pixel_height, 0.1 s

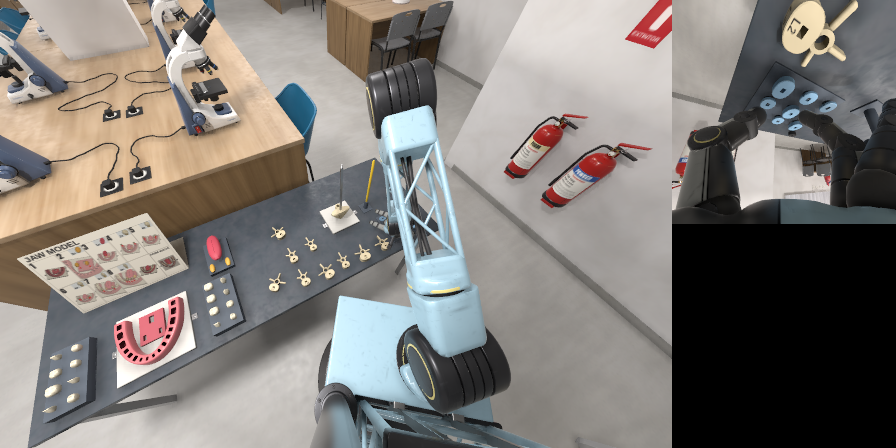R 298 919 567, 24 86 45, -86 -3 51, 43, tips 0 -36 175, 30 124 157, 0 30 178, -30 124 157. Camera 998, 0 84 54, 100 0 0

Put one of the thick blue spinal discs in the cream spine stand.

R397228075500500500501t500500500i500501500m500502500r500501500
